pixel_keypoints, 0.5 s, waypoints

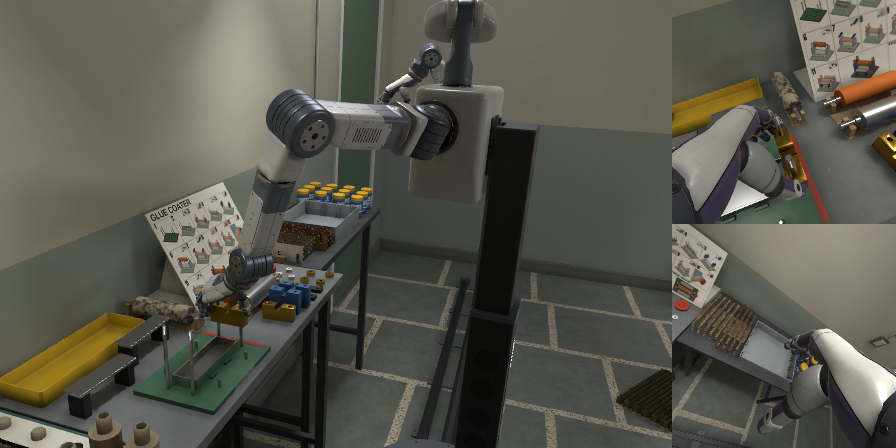R 201 -376 1887, -4 95 30, -91 -15 38, 96, tips 15 -12 123, 21 106 124, 4 106 125, -13 107 122, -28 104 102. L -252 199 1301, 8 74 67, 95 15 -28, 81, tips 15 -1 125, 21 -97 125, 4 -98 126, -12 -92 122, -28 -93 108. Base. Camera 701, 4 -95 -30

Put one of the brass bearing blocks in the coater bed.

R560286502 L382577502409634504377624500t502467498i500524501m500512500r500500500l500500500 B500500500
